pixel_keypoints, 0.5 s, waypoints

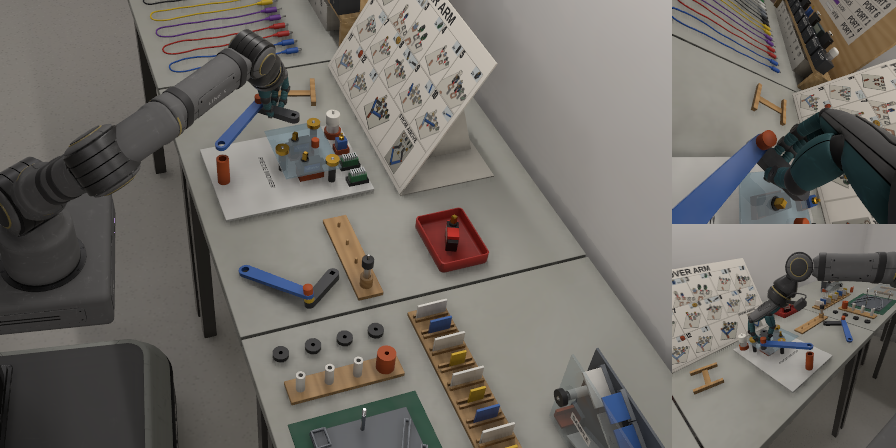R -116 -215 1673, -4 71 71, 38 -65 66, 12, tips 12 25 104, 18 50 105, 4 50 105. Camera 1134, 4 -71 -71

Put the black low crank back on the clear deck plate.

R438257502437343504442333500t503530486i499480491m501489495
